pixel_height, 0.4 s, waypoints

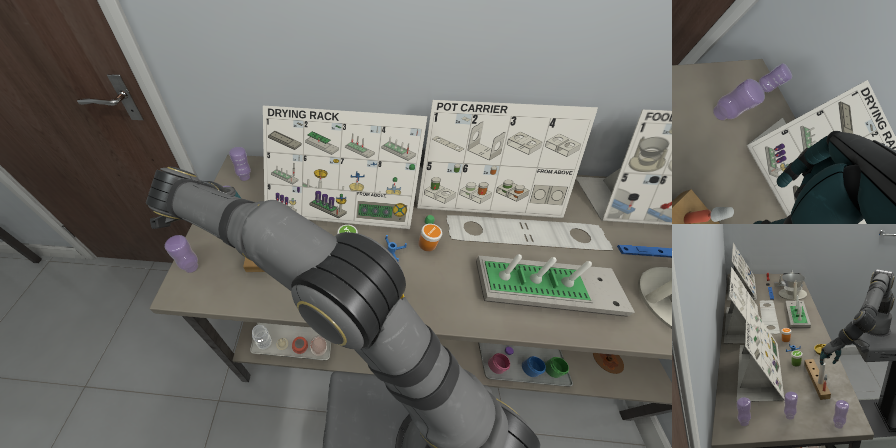R -209 506 433, 21 98 0, 0 0 100, 22, tips 13 15 105, 13 64 106, 5 36 63. Base. Head 5 50. Camera 681, 0 77 64, 100 0 0

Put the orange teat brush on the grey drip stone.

R247242095500500500499t500501500m500499500 B500500500 E500500
